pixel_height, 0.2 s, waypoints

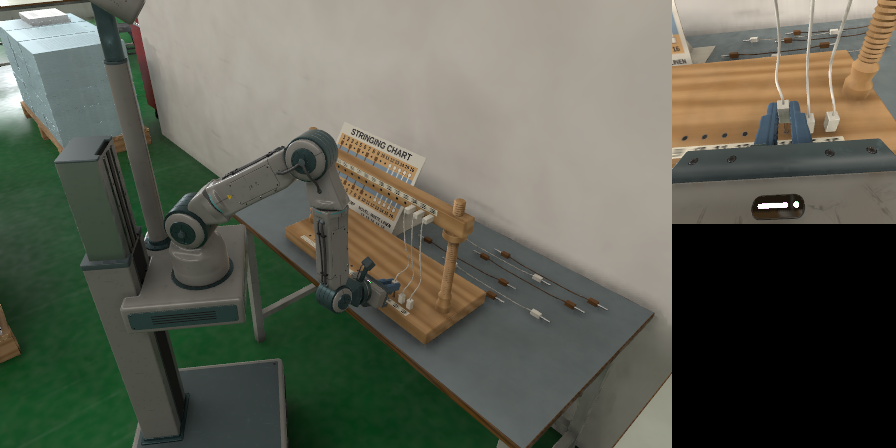R 155 879 1029, 72 35 59, 64 0 -77, 13. Base. Camera 977, 0 55 83, 100 0 0

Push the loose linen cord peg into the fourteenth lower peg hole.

R392285094500500500487 B500500500
